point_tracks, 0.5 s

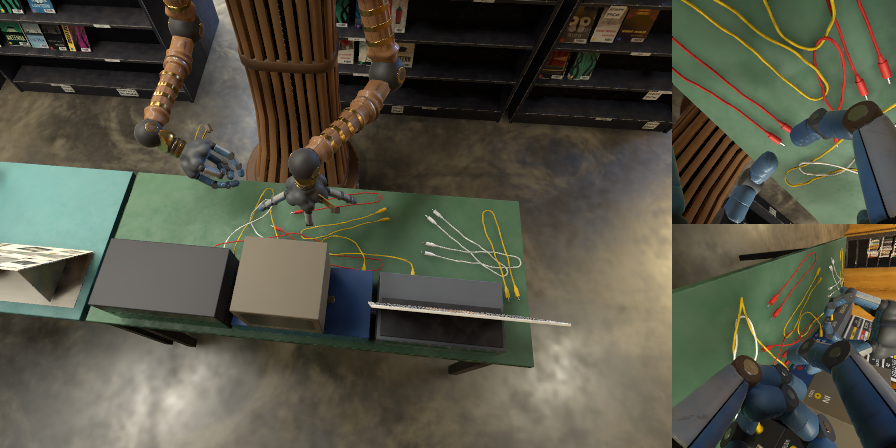R -321 -151 1303, 83 42 36, 13 49 -86, 0, tips 0 17 152, 17 1 179, 0 -24 111, -17 0 179. L -88 -56 1291, -3 34 94, 9 94 -34, 26, tips 0 22 163, 146 0 158, 0 -23 163, -145 0 158. Base. Camera 2061, -3 -41 -91
0: (200.3, 158.7, 1.260)
1: (235.9, 175.2, 1.312)
2: (235.4, 177.6, 1.294)
3: (0.000, 0.017, 0.152)
4: (0.017, 0.001, 0.179)
5: (0.000, -0.024, 0.111)
6: (-0.017, 0.000, 0.179)
10: (305.9, 189.8, 1.178)
11: (307.9, 212.1, 1.284)
12: (307.0, 198.9, 1.299)
13: (0.000, 0.022, 0.163)
14: (0.146, 0.000, 0.158)
15: (0.000, -0.023, 0.163)
16: (-0.145, 0.000, 0.158)
base: (0.000, 0.000, 0.000)

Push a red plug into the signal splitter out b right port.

0: (205.8, 165.3, 1.230)
1: (239.8, 180.3, 1.306)
2: (241.4, 181.9, 1.289)
3: (0.000, 0.019, 0.152)
4: (0.017, 0.000, 0.179)
5: (0.000, -0.026, 0.113)
6: (-0.018, 0.000, 0.179)
10: (322.1, 188.3, 1.175)
11: (322.7, 207.8, 1.286)
12: (316.9, 195.3, 1.295)
14: (0.146, 0.000, 0.157)
16: (-0.146, 0.000, 0.158)
